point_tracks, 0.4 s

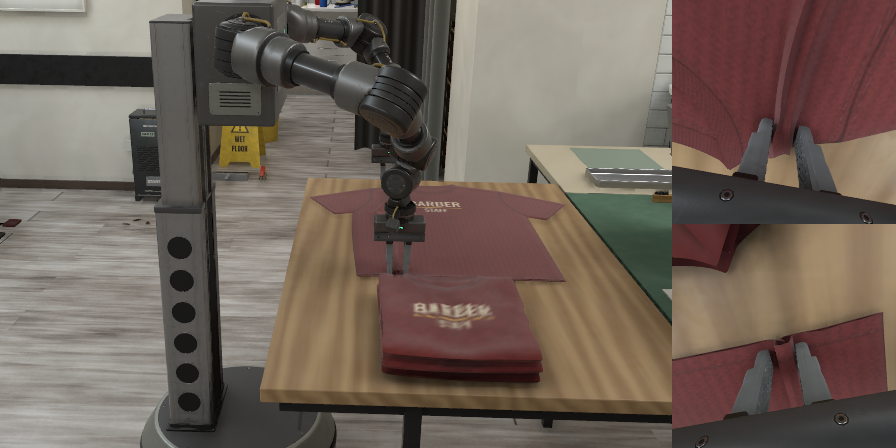R 139 99 1674, -1 94 35, -100 -2 3, 24. L 160 -119 2256, -2 94 35, -100 -3 2, 24. Base. Camera 695, 2 -94 -35
0: (398.7, 217.1, 1.632)
1: (406.4, 267.3, 1.673)
2: (386.7, 266.8, 1.674)
10: (389.4, 145.3, 2.214)
11: (380.5, 183.5, 2.257)
12: (395.0, 183.9, 2.256)
base: (0.000, 0.000, 0.000)

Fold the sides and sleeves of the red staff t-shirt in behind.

0: (398.8, 218.1, 1.632)
1: (405.4, 268.2, 1.674)
2: (387.9, 267.8, 1.675)
10: (389.4, 145.6, 2.215)
11: (381.4, 183.9, 2.258)
12: (394.2, 184.1, 2.257)
